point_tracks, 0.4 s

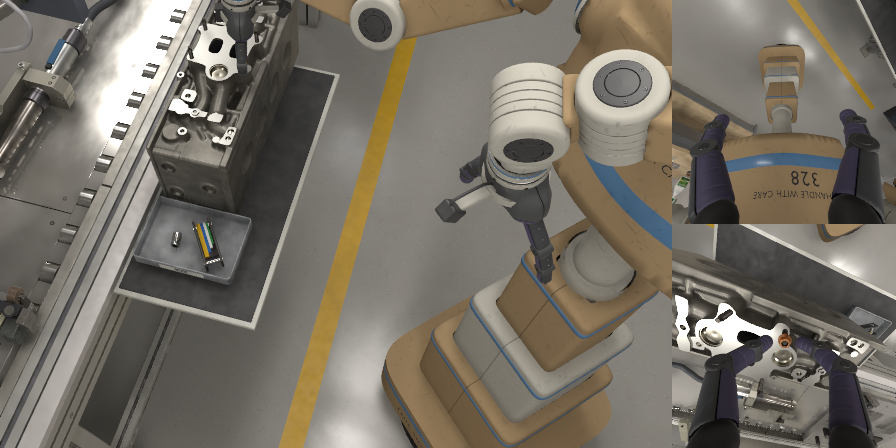R -172 -305 1281, -8 45 89, 7 89 -45, 26, tips 0 -21 146, 0 22 147. L 194 -2 797, 14 38 92, -50 -77 39, 126, tips 0 75 146, 0 -74 147. Camera 2117, 2 -47 -88
0: (238.7, 10.7, 1.175)
1: (241.6, 48.0, 1.292)
2: (241.9, 67.7, 1.271)
3: (0.000, -0.021, 0.146)
4: (0.000, 0.022, 0.147)
10: (514.2, 175.4, 0.687)
11: (467.1, 174.3, 0.826)
12: (543.3, 272.3, 0.768)
13: (0.000, 0.075, 0.146)
14: (0.000, -0.074, 0.147)

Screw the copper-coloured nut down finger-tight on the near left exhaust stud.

0: (238.2, 11.1, 1.175)
1: (234.9, 49.7, 1.289)
2: (247.8, 66.8, 1.273)
3: (0.000, -0.021, 0.145)
10: (514.2, 175.4, 0.687)
11: (467.1, 174.4, 0.826)
12: (543.3, 272.3, 0.768)
